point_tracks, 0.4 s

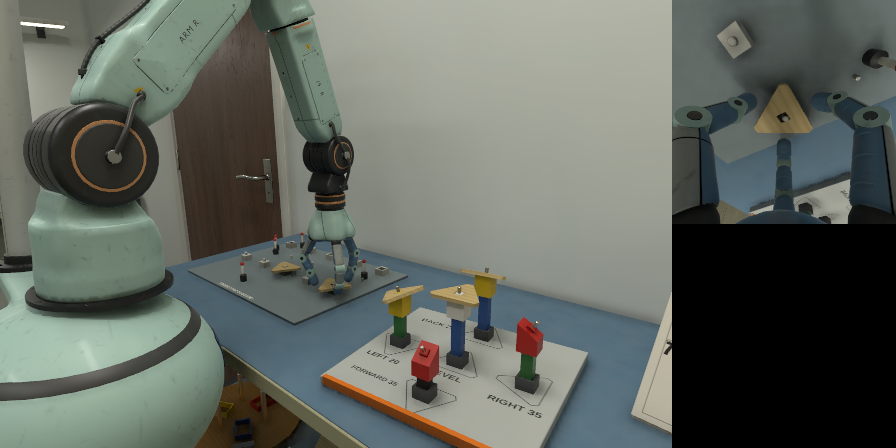R -5 114 884, 4 97 23, 96 3 -29, 63, tips 0 -39 147, 34 20 146, -34 20 146. Base. Camera 348, -4 -97 -23
0: (330.0, 221.5, 0.856)
1: (313.1, 277.9, 0.896)
2: (352.1, 280.8, 0.872)
3: (0.000, -0.039, 0.147)
4: (0.034, 0.020, 0.146)
5: (-0.034, 0.020, 0.146)
base: (0.000, 0.000, 0.000)

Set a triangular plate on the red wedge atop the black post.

0: (329.9, 222.6, 0.857)
1: (316.0, 279.1, 0.894)
2: (348.9, 281.5, 0.874)
3: (0.000, -0.029, 0.147)
4: (0.026, 0.015, 0.146)
5: (-0.025, 0.015, 0.146)
